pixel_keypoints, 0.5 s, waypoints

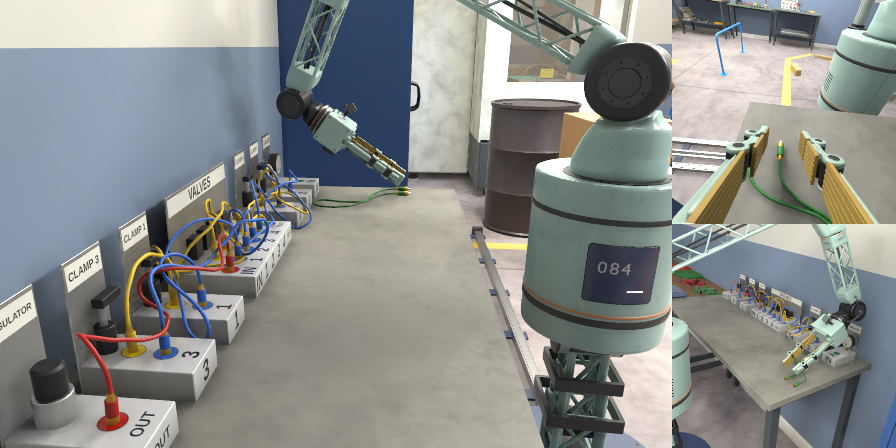R 163 -140 1505, 81 58 5, -16 31 -94, 52. Camera 1249, -1 -95 -31

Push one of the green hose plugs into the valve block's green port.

R524395502558430496558436513
